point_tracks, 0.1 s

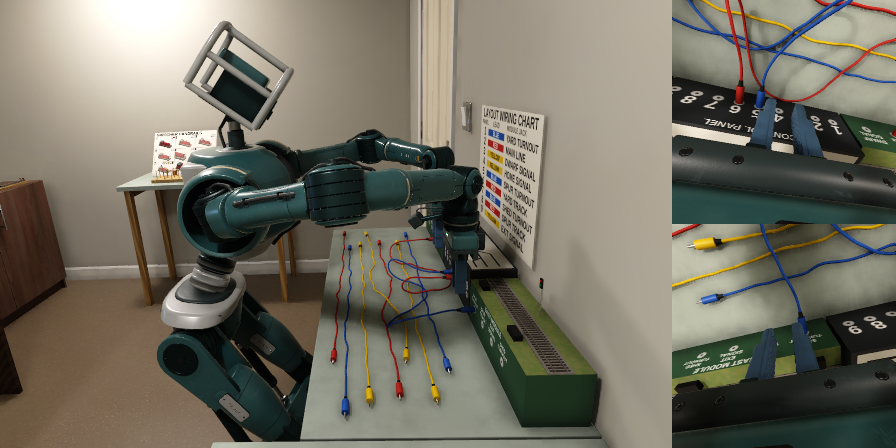R 247 121 899, 6 95 30, 7 -30 95, 20. L 260 44 1141, 6 95 29, 3 -30 95, 20. Base. Camera 508, -5 -95 -30
0: (459.1, 226.5, 0.863)
1: (459.7, 287.6, 0.880)
2: (455.8, 279.1, 0.918)
10: (437.3, 194.6, 1.106)
11: (435.6, 237.8, 1.160)
12: (438.4, 243.0, 1.122)
base: (0.000, 0.000, 0.000)

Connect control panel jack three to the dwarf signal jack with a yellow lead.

0: (453.7, 222.4, 0.843)
1: (453.8, 285.3, 0.857)
2: (452.6, 277.0, 0.895)
10: (430.0, 186.2, 1.132)
11: (427.9, 228.5, 1.187)
12: (432.5, 233.4, 1.150)
